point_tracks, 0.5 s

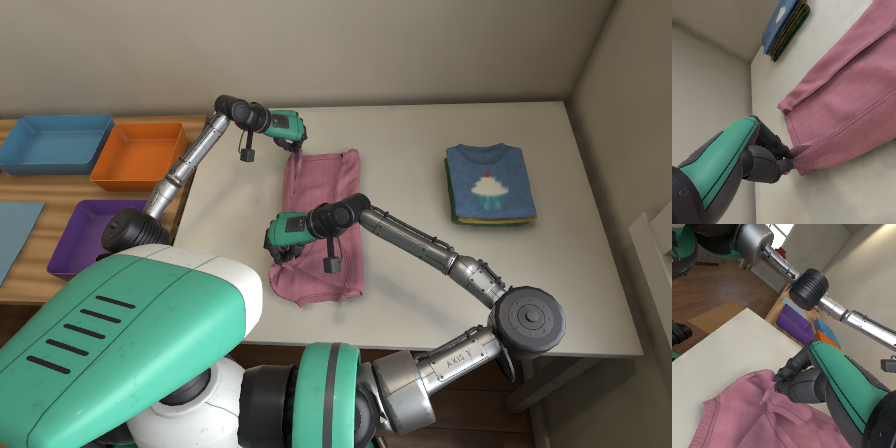R -113 71 904, -19 52 83, -98 -19 -11, 0, tips 15 42 125, 22 52 126, 5 52 126, -13 47 122, -28 49 109. L -107 -193 1095, 4 27 96, -99 13 0, 0, tips 14 -40 124, 20 -50 126, 2 -47 125, -13 -47 122, -28 -49 109. Base. Camera 1642, -9 -54 -84
0: (286.6, 227.3, 0.804)
1: (285.9, 257.4, 0.905)
2: (276.5, 255.7, 0.903)
3: (0.015, 0.042, 0.125)
4: (0.022, 0.052, 0.126)
5: (0.005, 0.052, 0.126)
6: (-0.013, 0.047, 0.122)
7: (-0.028, 0.049, 0.109)
10: (285.9, 124.3, 0.979)
11: (289.1, 147.8, 1.095)
12: (296.8, 146.7, 1.095)
13: (0.014, -0.040, 0.124)
14: (0.020, -0.050, 0.126)
15: (0.002, -0.047, 0.125)
16: (-0.013, -0.047, 0.122)
17: (-0.028, -0.049, 0.109)
base: (0.000, 0.000, 0.000)

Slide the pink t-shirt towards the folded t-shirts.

0: (311.6, 232.1, 0.818)
1: (300.4, 260.4, 0.916)
2: (291.3, 258.5, 0.911)
3: (0.019, 0.074, 0.110)
4: (0.019, 0.034, 0.118)
5: (0.005, 0.042, 0.121)
10: (297.4, 130.6, 0.984)
11: (297.7, 150.5, 1.101)
12: (305.4, 149.3, 1.102)
13: (0.019, -0.071, 0.109)
14: (0.019, -0.032, 0.118)
15: (0.005, -0.039, 0.121)
